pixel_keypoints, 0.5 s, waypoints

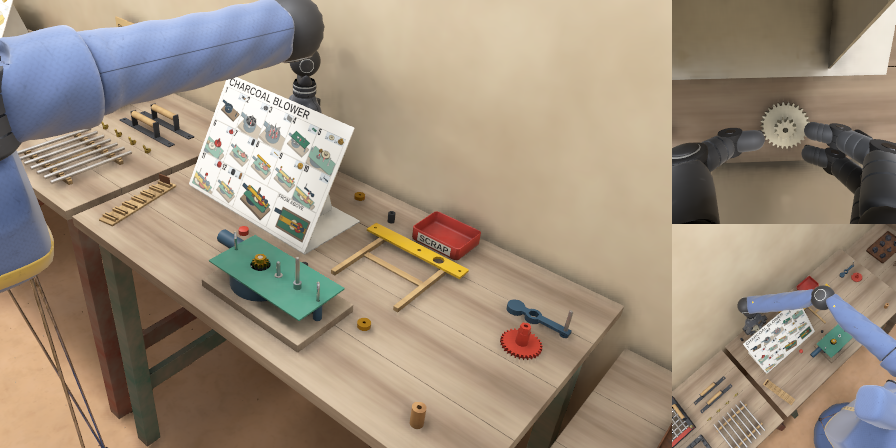R -86 -182 1766, -4 83 56, -67 -43 60, 44, tips 0 -34 159, 15 33 160, -15 33 160. Base. Camera 889, 4 -83 -56

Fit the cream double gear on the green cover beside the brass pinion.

R469340502474407505460395501t500502500i500499500m500499500 B500500500
